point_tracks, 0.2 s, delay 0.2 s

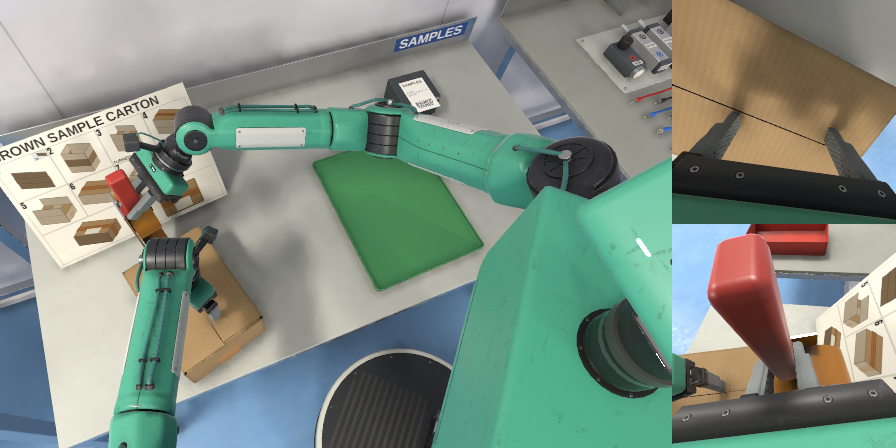R -399 -31 899, -69 67 29, -61 -75 26, 22. L -289 154 952, -7 46 88, 79 57 -24, 100. Base. Camera 1051, 7 -46 -88
0: (165.6, 163.5, 0.864)
1: (135.2, 214.9, 0.894)
2: (124.5, 198.9, 0.905)
10: (181.9, 277.0, 0.846)
11: (215.9, 315.9, 0.938)
12: (174.3, 280.3, 0.966)
base: (0.000, 0.000, 0.000)

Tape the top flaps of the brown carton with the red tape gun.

0: (162.5, 159.0, 0.849)
1: (129.5, 208.2, 0.880)
2: (124.4, 200.6, 0.886)
10: (182.4, 277.8, 0.849)
11: (216.6, 316.7, 0.941)
12: (175.3, 281.2, 0.970)
